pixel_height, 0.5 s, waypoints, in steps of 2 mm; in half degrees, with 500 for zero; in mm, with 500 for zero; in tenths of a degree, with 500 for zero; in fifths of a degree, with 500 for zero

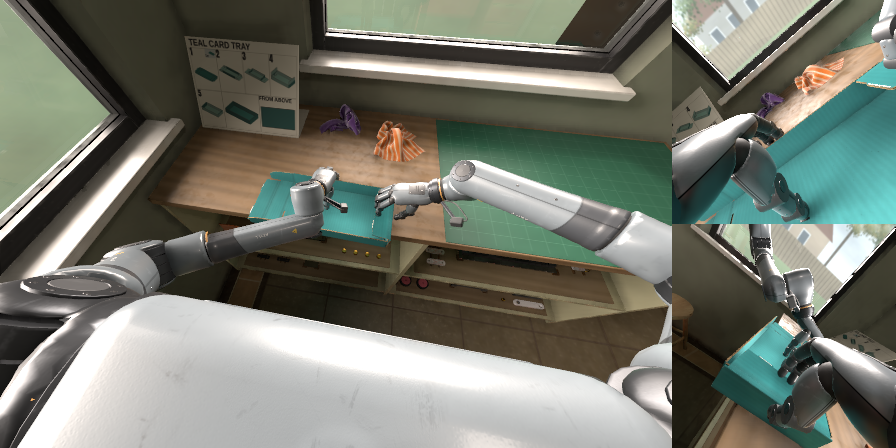R 157 562 360, -29 96 6, -93 -29 20, 40, tips 17 18 123, 26 75 124, 6 74 124, -15 75 121. L -19 592 465, 6 97 25, -21 26 -94, 87, tips 17 5 123, 28 -99 125, 6 -98 125, -17 -98 121. Base. Head 10 60. Camera 1423, 0 87 50, 100 0 0

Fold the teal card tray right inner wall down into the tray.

R387213429499499492501t500500500i500500500m500500500r500500500 L329192413500499500503t501504499i500502500m500500500r500500500 B500500500 E499500
